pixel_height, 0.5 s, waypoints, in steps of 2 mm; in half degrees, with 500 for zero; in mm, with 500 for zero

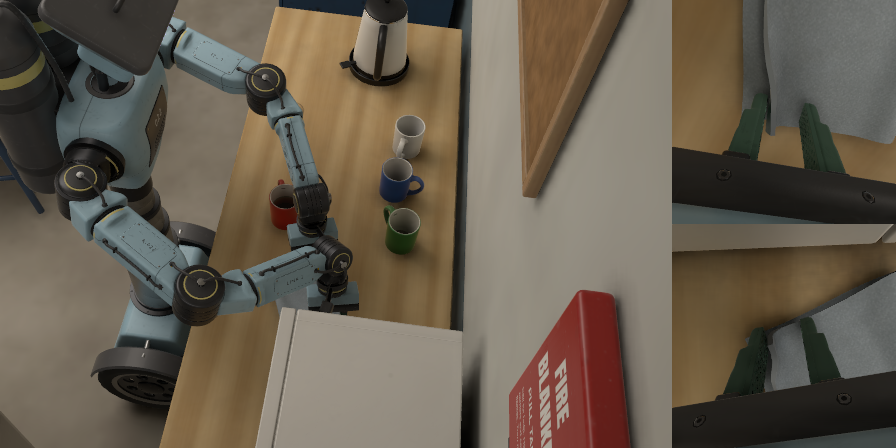R 72 1501 731, 7 91 -41, -100 3 -9, 30. L 24 1503 916, 6 98 -16, -98 2 -22, 30. Camera 2393, 4 82 56, 100 -5 0

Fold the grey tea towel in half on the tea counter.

R348332446 L326257445
